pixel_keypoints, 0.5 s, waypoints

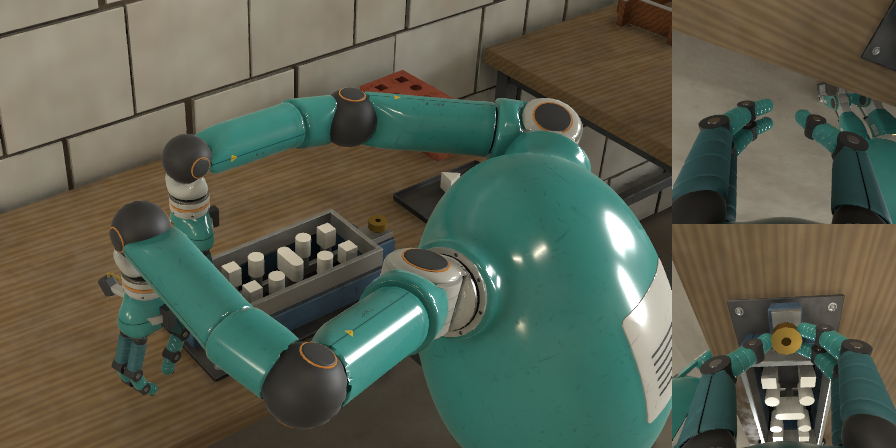R -221 97 1755, -2 82 57, -60 -47 65, 23, tips 0 -20 145, 12 22 146, -12 20 146. L -240 199 1495, -1 82 58, 62 -44 64, 24, tips 0 21 146, 12 -20 146, -12 -20 147. Base. Camera 2059, 2 -82 -58

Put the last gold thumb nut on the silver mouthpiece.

R355506504364605507354591501t500512496i500490497m500491497 L313616500t500500499i500499499m500499499 B500500500
